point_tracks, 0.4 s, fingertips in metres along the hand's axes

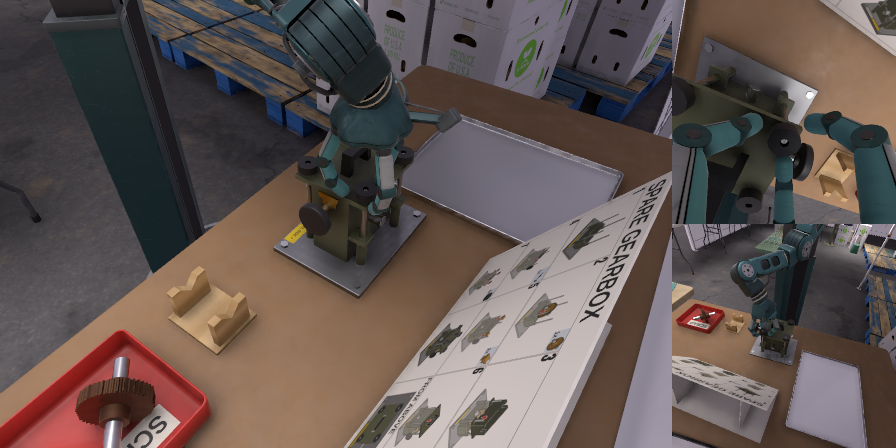R 41 -47 630, -1 71 70, -65 53 -54, 46, tips 0 -32 152, 27 15 153, -27 16 152. Base. Camera 571, 1 -71 -70
0: (370.6, 111.3, 0.545)
1: (379.7, 177.0, 0.648)
2: (350.1, 201.0, 0.612)
3 thumb: (0.000, -0.032, 0.152)
4 index: (0.027, 0.015, 0.153)
5 middle: (-0.027, 0.016, 0.152)
base: (0.000, 0.000, 0.000)

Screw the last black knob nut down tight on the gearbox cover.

0: (370.7, 111.3, 0.545)
1: (371.7, 174.2, 0.652)
2: (357.6, 204.1, 0.607)
4 index: (0.026, 0.016, 0.153)
5 middle: (-0.028, 0.016, 0.153)
